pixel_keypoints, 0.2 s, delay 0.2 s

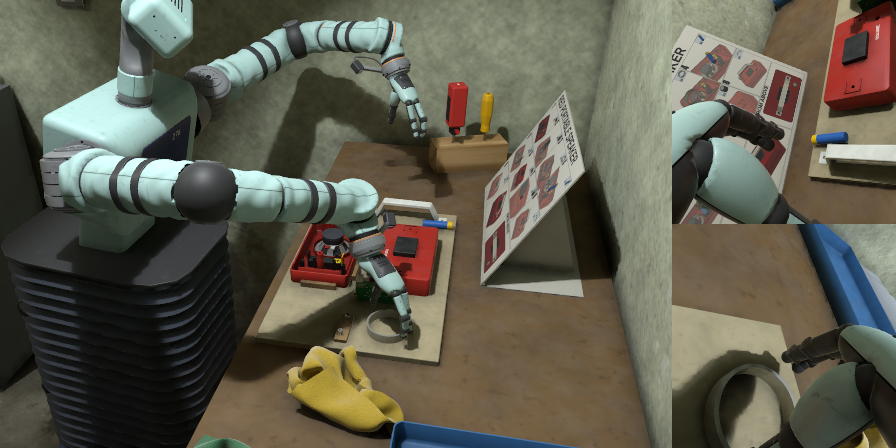R 93 158 1163, 1 86 50, 51 43 -75, 81, tips 13 -11 103, 20 88 105, 5 90 105. L 152 -216 1491, 1 86 50, -54 -42 73, 81, tips 13 10 103, 18 -89 104, 3 -89 105. Base. Camera 769, -1 -86 -50

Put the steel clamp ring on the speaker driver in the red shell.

R553560508536624506567667509t500500500i500501500m500500500 L569276500 B500500500
